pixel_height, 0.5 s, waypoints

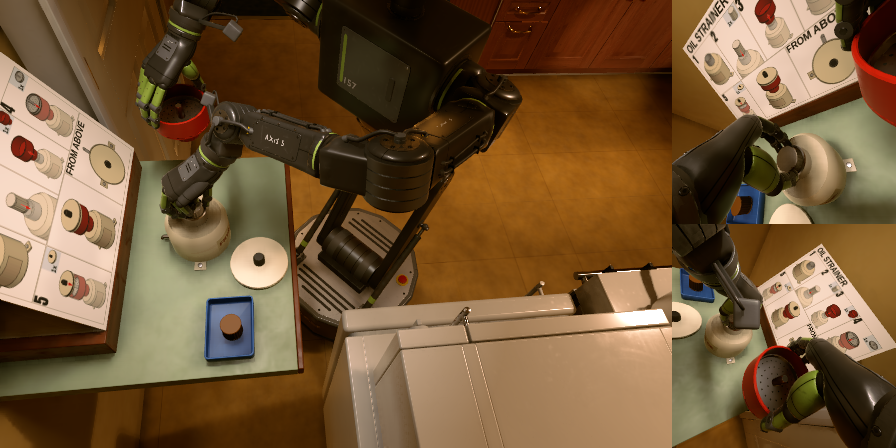R -254 667 674, 0 100 1, -63 1 -78, 96, tips 15 -9 124, 21 113 118, 4 112 123, -14 106 122, -28 107 101. L -221 754 496, -1 100 -3, 90 2 44, 32, tips 15 -21 124, 24 -68 126, 6 -67 126, -10 -43 56, -22 -42 51. Base. Camera 879, 7 85 53, 100 -8 0

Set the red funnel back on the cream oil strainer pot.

R180104212500500500495t498520503i498490503m501489502r501497501l500501499 L189200140500499500516t500512499i500487499m500486500r500501502l500500501 B500500500
